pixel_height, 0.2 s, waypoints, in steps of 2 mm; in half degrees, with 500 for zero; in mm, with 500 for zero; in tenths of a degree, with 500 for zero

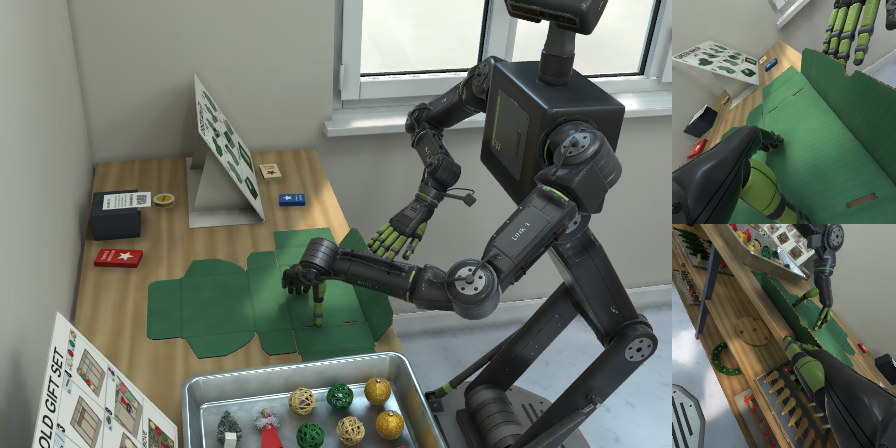R 194 977 1510, -4 100 -3, -76 -5 -65, 28, tips 56 104 74, 26 141 100, 5 153 102, -17 145 97, -40 123 85. L -32 976 1317, -2 100 3, 30 4 -95, 96, tips 15 13 123, 21 -106 124, 4 -106 126, -13 -107 122, -28 -104 102. Base. Camera 1791, 1 51 86, 100 -2 0

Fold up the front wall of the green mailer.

R397252417500500499499t500500499i501502497m500499500r500500499l500500500 L310309402497498498499t501498501m496496500 B500500500
